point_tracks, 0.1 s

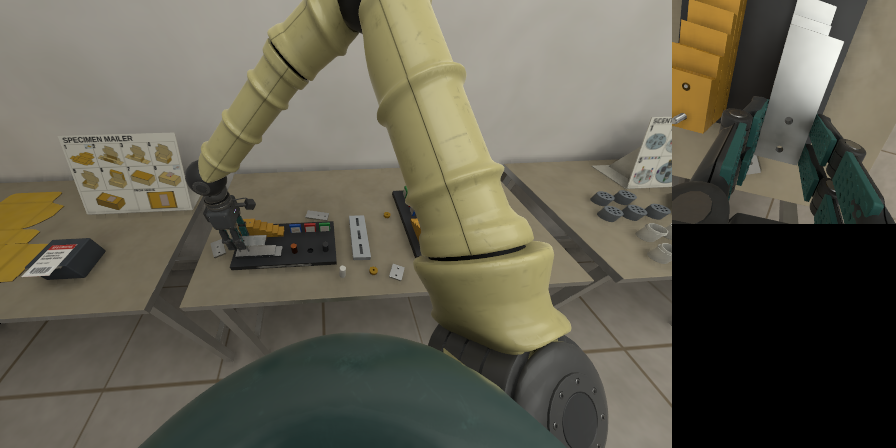R -308 47 704, 0 68 73, 6 73 -68, 40. Base. Head -28 47. Camera 653, 0 -68 -73
0: (223.0, 210.3, 0.615)
1: (239.2, 230.6, 0.724)
2: (234.7, 245.4, 0.683)
base: (0.000, 0.000, 0.000)
head: (-0.488, 0.824)

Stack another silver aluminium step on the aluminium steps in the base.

0: (223.8, 211.6, 0.620)
1: (239.4, 233.0, 0.724)
2: (235.9, 244.8, 0.692)
head: (-0.487, 0.824)
